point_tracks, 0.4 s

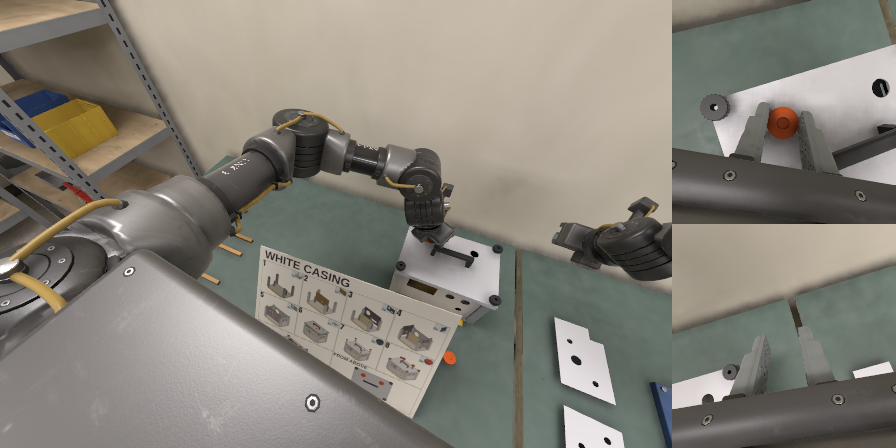R 528 40 577, 33 1 94, 87 38 -31, 30. L 267 31 700, 41 31 86, 59 63 -50, 29. Base. Camera 726, 0 -63 -78
0: (602.2, 244.0, 0.463)
1: (554.5, 236.3, 0.584)
2: (579.8, 245.0, 0.569)
10: (427.6, 220.4, 0.597)
11: (438.7, 239.9, 0.688)
12: (424.8, 228.3, 0.713)
base: (0.000, 0.000, 0.000)

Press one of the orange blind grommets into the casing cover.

0: (602.1, 244.0, 0.464)
1: (554.5, 236.3, 0.585)
2: (579.7, 245.0, 0.569)
10: (426.0, 223.7, 0.607)
11: (433.0, 239.1, 0.706)
12: (427.4, 234.5, 0.716)
